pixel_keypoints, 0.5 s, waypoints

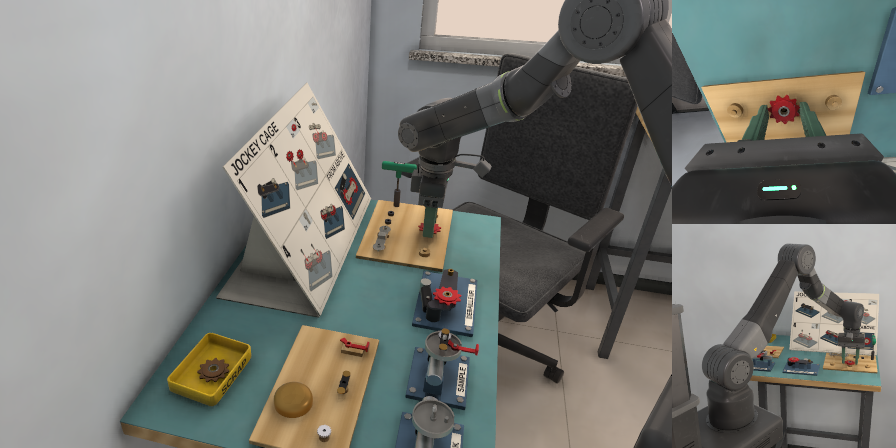R 193 1 1138, -1 85 53, -26 51 -82, 45. Base. Camera 635, 1 -85 -53

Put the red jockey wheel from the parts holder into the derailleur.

R605401447600475448596495453 B500500500
